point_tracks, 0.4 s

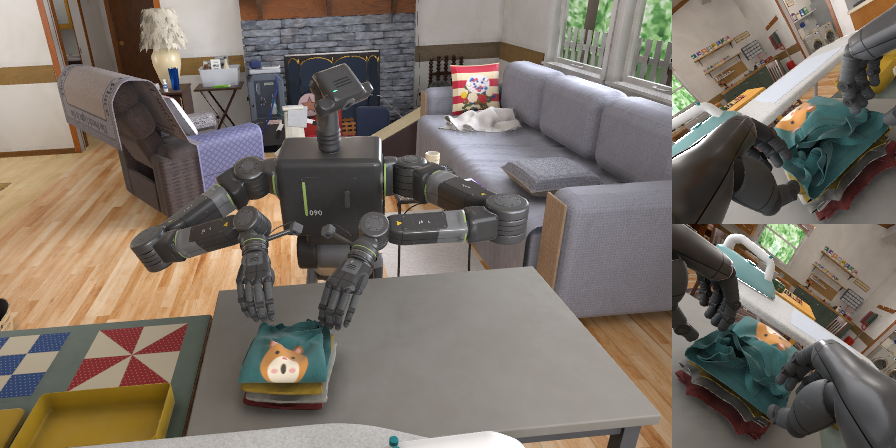R -146 194 1127, 16 99 4, 5 4 -100, 25, tips 15 27 125, 21 67 125, 4 67 125, -13 66 122, -27 68 109. L -13 203 1097, -24 96 11, 36 -2 93, 24, tips 15 -28 124, 21 -68 125, 4 -67 125, -12 -66 121, -28 -68 109. Base. Camera 1547, -4 -90 -42
0: (259.0, 258.0, 1.122)
1: (269.1, 309.9, 1.150)
2: (267.5, 314.2, 1.105)
3: (0.015, 0.027, 0.125)
4: (0.021, 0.067, 0.125)
5: (0.004, 0.067, 0.125)
6: (-0.013, 0.066, 0.122)
7: (-0.027, 0.068, 0.109)
10: (342.9, 264.6, 1.083)
11: (332.8, 316.6, 1.117)
12: (325.1, 320.5, 1.076)
13: (0.015, -0.028, 0.124)
14: (0.021, -0.068, 0.125)
15: (0.004, -0.067, 0.125)
16: (-0.012, -0.066, 0.121)
17: (-0.028, -0.068, 0.109)
base: (0.000, 0.000, 0.000)

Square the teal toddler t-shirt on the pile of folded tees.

0: (254.1, 250.6, 1.086)
1: (266.7, 299.0, 1.137)
2: (265.5, 307.2, 1.091)
3: (0.015, 0.025, 0.125)
4: (0.021, 0.068, 0.125)
5: (0.004, 0.068, 0.125)
6: (-0.013, 0.069, 0.122)
7: (-0.027, 0.071, 0.109)
10: (340.0, 257.8, 1.049)
11: (332.3, 306.1, 1.105)
12: (323.8, 314.0, 1.063)
13: (0.015, -0.026, 0.124)
15: (0.004, -0.068, 0.125)
16: (-0.012, -0.068, 0.121)
17: (-0.028, -0.070, 0.109)
